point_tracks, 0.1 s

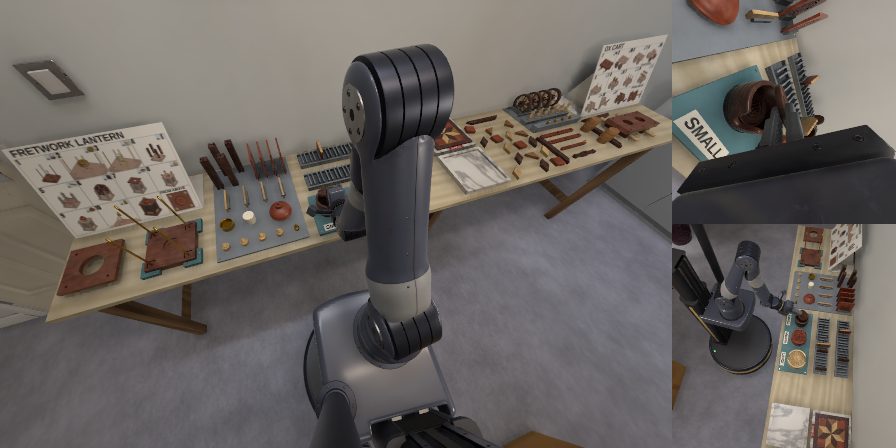R -22 -97 744, -28 -45 85, -15 -85 -50, 8. Base. Head -12 57. Camera 1486, 0 -54 -84
0: (339.0, 207.9, 0.642)
1: (329.0, 197.5, 0.751)
2: (327.6, 189.8, 0.737)
base: (0.000, 0.000, 0.000)
head: (-0.202, 1.001)

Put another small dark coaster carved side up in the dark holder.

0: (339.2, 208.7, 0.643)
1: (328.9, 197.2, 0.750)
2: (328.0, 191.7, 0.740)
